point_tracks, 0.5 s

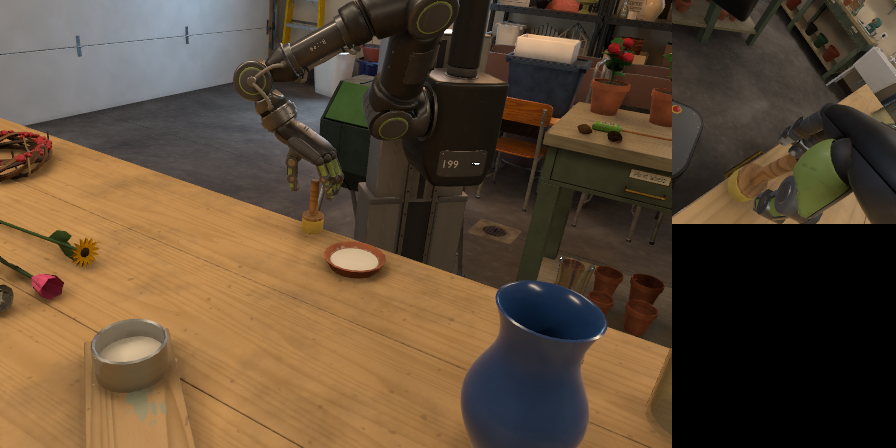R -40 -68 1013, -8 89 44, 98 14 -12, 53, tips 16 15 114, 25 86 113, 6 83 114, -11 83 111, -28 85 97. Camera 471, 7 -90 -44
0: (317.1, 120.7, 0.961)
1: (293.4, 182.6, 1.018)
2: (332.7, 188.1, 1.009)
3: (0.016, 0.015, 0.114)
4: (0.025, 0.086, 0.113)
5: (0.006, 0.083, 0.114)
6: (-0.011, 0.083, 0.111)
7: (-0.028, 0.085, 0.097)

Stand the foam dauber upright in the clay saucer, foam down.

0: (317.4, 120.5, 0.960)
1: (298.8, 183.1, 1.017)
2: (327.7, 187.1, 1.010)
3: (0.017, 0.028, 0.114)
4: (0.025, 0.076, 0.114)
5: (0.006, 0.073, 0.114)
6: (-0.011, 0.073, 0.111)
7: (-0.027, 0.075, 0.099)
